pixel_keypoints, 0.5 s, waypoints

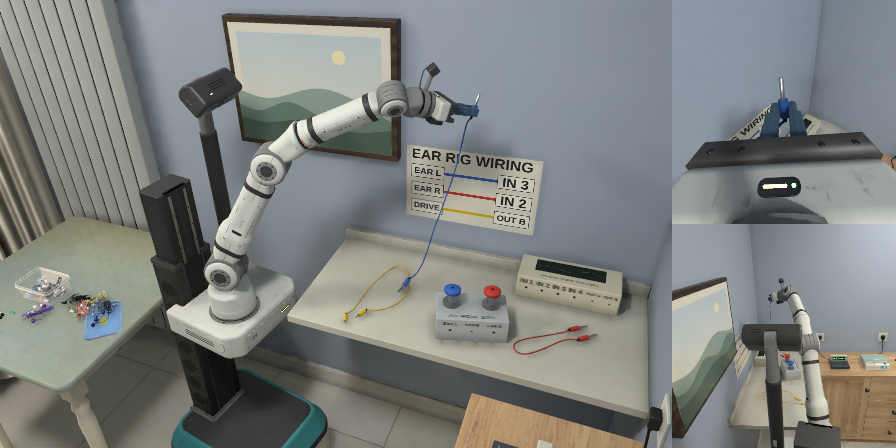R 345 -289 1418, 94 6 35, 28 49 -83, 13. Base. Camera 1144, -6 -85 -53

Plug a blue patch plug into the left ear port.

R608338501650341487653345494
